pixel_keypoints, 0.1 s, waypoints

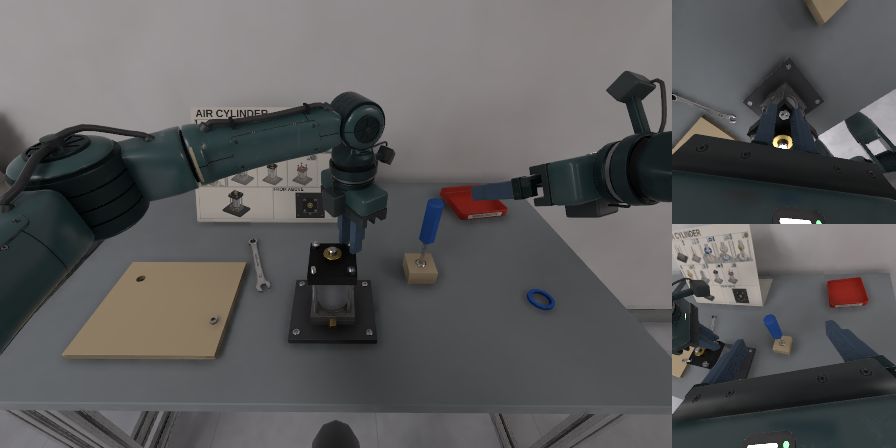R 257 -56 423, -28 -2 96, 94 -21 27, 110. L 25 30 511, 0 79 62, 57 51 -65, 21. Base. Head 0 38. Camera 496, 0 -79 -62

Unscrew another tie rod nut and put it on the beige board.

R774422500640452499709428500 L516434500516529514510519487 B499500500 E501499
